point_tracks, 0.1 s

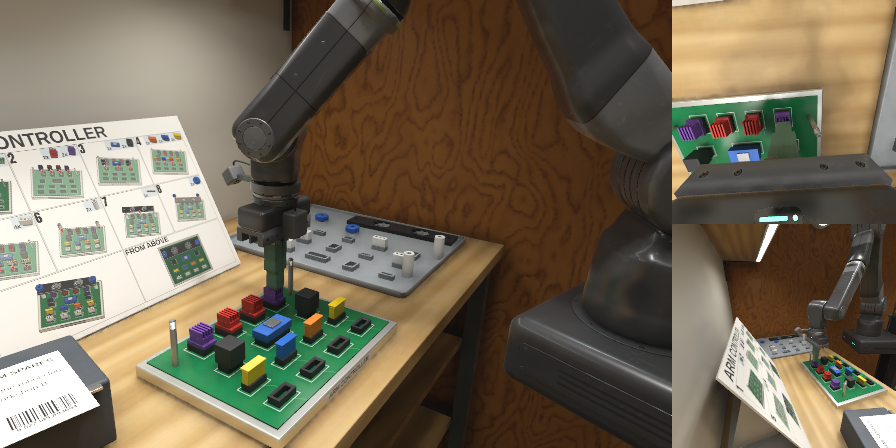R -90 82 724, -5 95 32, 52 -25 81, 0. Base. Camera 375, 4 -95 -32
0: (274.7, 200.9, 0.686)
1: (270.0, 280.9, 0.716)
2: (278.4, 276.3, 0.732)
base: (0.000, 0.000, 0.000)

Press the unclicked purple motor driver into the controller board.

0: (275.1, 205.2, 0.688)
1: (270.5, 284.9, 0.718)
2: (278.9, 280.2, 0.734)
